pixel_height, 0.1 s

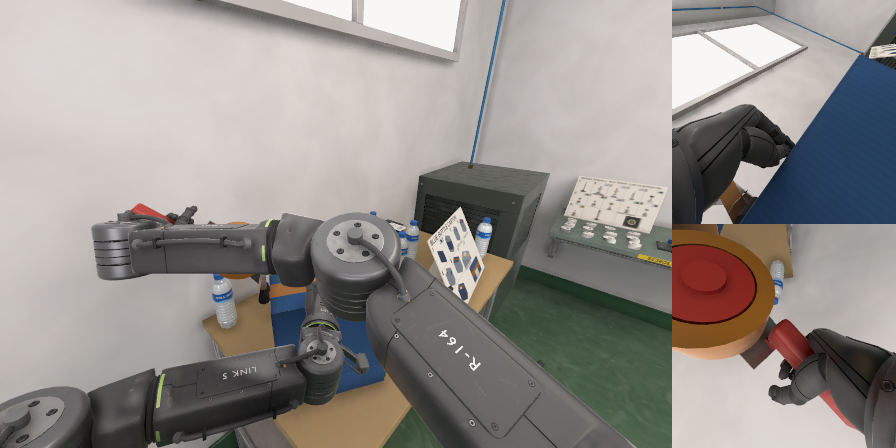R -289 209 501, 9 -26 96, -51 82 27, 0, tips 10 19 104, 18 31 82, 4 24 67, -7 21 69, -16 27 73. L -23 380 470, -16 59 79, -20 77 -61, 0, tips 11 -44 101, 18 -45 106, 3 -43 106, -11 -38 102, -23 -40 92. Base. Head -23 24. Camera 683, 0 40 91, 100 0 0

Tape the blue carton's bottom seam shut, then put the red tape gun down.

R196222463500500496501t498504500i500496496m500501498r500499497l503497494 L323298296499500501500t502502501i499508497m501504498r500500500l500500500
